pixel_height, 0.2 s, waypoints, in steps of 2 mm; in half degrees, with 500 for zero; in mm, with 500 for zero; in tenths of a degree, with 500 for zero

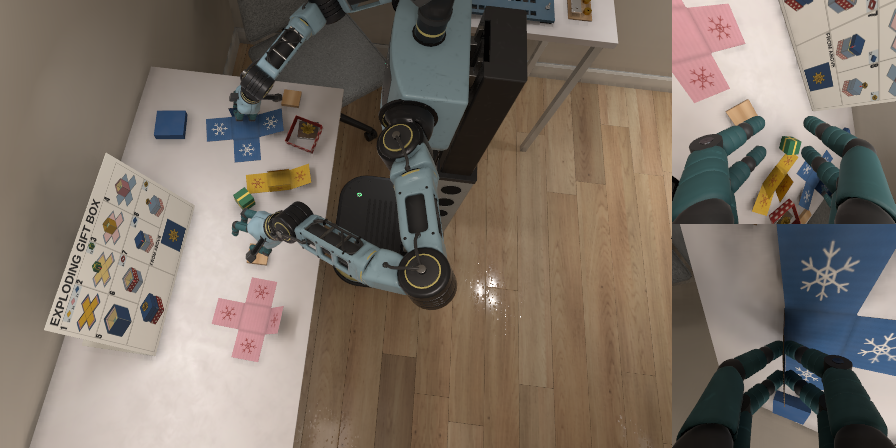R -248 1262 859, -33 91 25, 11 30 -95, 0, tips 19 -5 130, 19 6 130, -19 6 130, -19 -5 130. L -182 1138 421, -54 82 18, -69 -55 47, 39, tips 19 28 131, 19 -27 131, -19 -28 131, -19 28 131. Base. Camera 2118, 2 93 37, 100 -2 0

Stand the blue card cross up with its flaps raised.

R241107429492500499500t500513493i500478486m500478487r500522486 L247228490510491486501t500500500i500500500m500500500r500500500 B500500500
